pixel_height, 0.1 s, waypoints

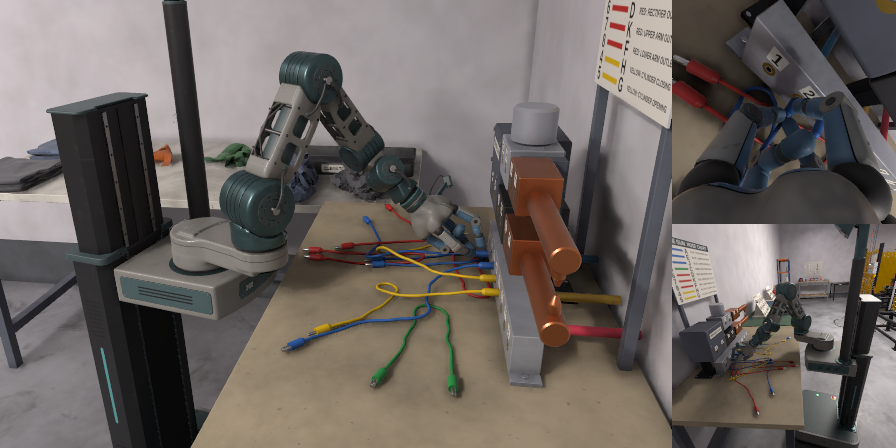R 290 559 1193, 73 67 -12, -16 0 -99, 0, tips 0 -10 158, 28 0 158, 0 9 156, 23 0 98. Base. Camera 601, -1 38 93, 100 2 0

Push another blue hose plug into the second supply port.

R473249042500500499501t500501499i501500500m500493496r500500501 B500500500
